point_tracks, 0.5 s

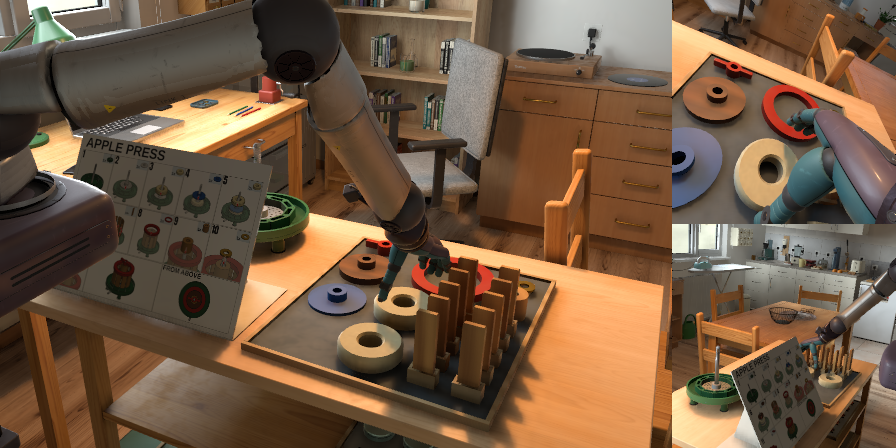R 120 99 1173, -15 83 54, 64 -34 69, 96, tips 15 -19 119, 21 113 120, 4 113 122, -12 114 118, -28 110 98. Base. Camera 651, 1 -91 -41
0: (419.4, 222.9, 1.108)
1: (384.6, 293.7, 1.133)
2: (422.6, 267.3, 1.213)
3: (0.015, -0.019, 0.119)
4: (0.021, 0.113, 0.120)
5: (0.004, 0.113, 0.122)
6: (-0.012, 0.114, 0.118)
7: (-0.028, 0.110, 0.098)
base: (0.000, 0.000, 0.000)

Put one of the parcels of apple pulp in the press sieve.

0: (418.1, 246.7, 1.125)
1: (383.7, 315.9, 1.150)
2: (421.3, 288.5, 1.230)
3: (0.015, -0.019, 0.120)
4: (0.021, 0.112, 0.121)
5: (0.004, 0.113, 0.121)
7: (-0.028, 0.111, 0.098)
